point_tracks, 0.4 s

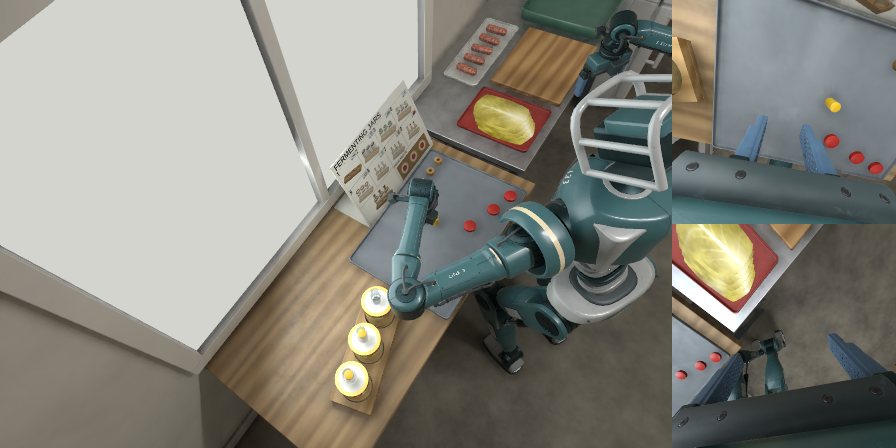R 792 -424 1370, 16 47 87, 93 -37 3, 110. L 259 11 1368, 16 48 86, 57 -76 32, 43. Base. Camera 1400, -16 -47 -87
0: (609.8, 52.1, 1.266)
1: (575.8, 91.4, 1.369)
2: (614.8, 76.0, 1.372)
10: (420.5, 206.4, 1.265)
11: (425.7, 218.7, 1.378)
12: (415.0, 234.6, 1.358)
base: (0.000, 0.000, 0.000)

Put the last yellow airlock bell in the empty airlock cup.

0: (609.8, 52.1, 1.267)
1: (575.8, 91.4, 1.369)
2: (614.8, 76.0, 1.372)
10: (432.8, 191.9, 1.339)
11: (436.8, 204.6, 1.452)
12: (426.9, 219.5, 1.433)
